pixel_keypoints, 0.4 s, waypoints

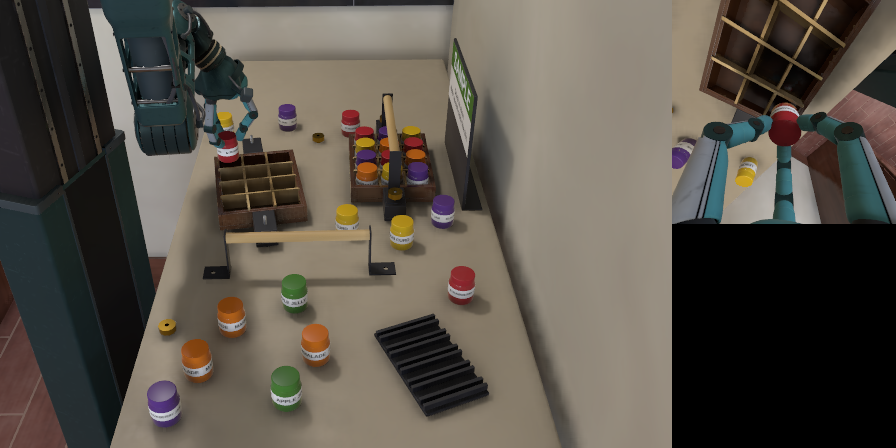R -216 -174 1418, 1 81 59, -99 10 -12, 31, tips 0 -24 152, 22 13 151, -19 11 152. Base. Camera 1632, -1 -81 -59

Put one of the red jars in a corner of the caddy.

R385290506400373505382375506t500531482i465478475m535478474 B500500500
